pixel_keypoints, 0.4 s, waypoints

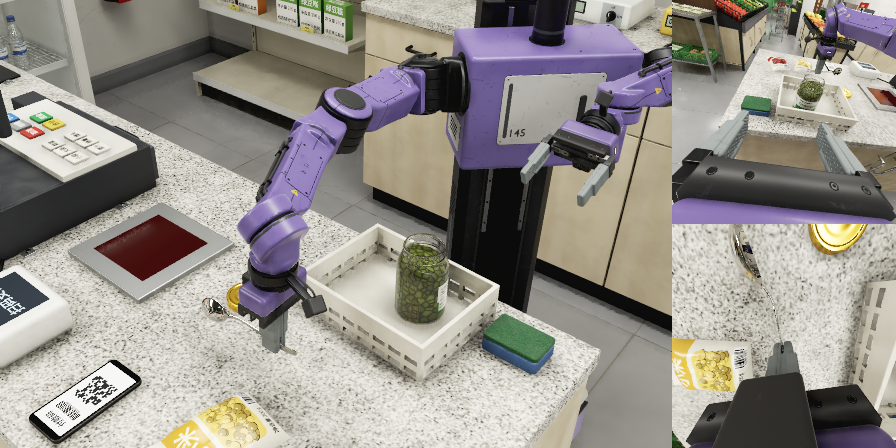R -93 173 1091, -5 80 60, 60 -45 66, 2. L 362 -65 1216, -63 70 -32, -72 -39 57, 94. Camera 815, -1 -83 -56

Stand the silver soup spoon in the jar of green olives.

R471473498489591470501577473 L753368500686422500747459500
